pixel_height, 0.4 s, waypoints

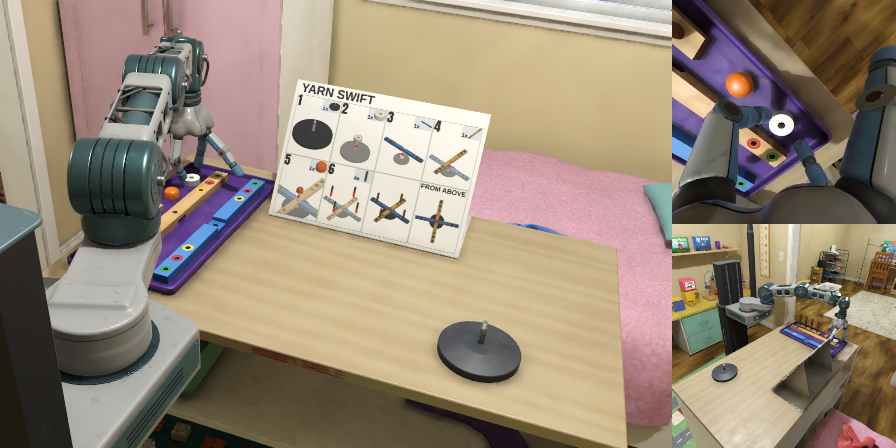R -282 728 1427, 0 100 1, 34 -1 94, 50, tips 0 -35 157, 124 0 138, 0 34 157, -124 0 138. Base. Camera 773, 4 51 86, 100 -7 0

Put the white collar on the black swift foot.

R190175022500500500501t500500500i500500500m500500500r500500500 B500500500
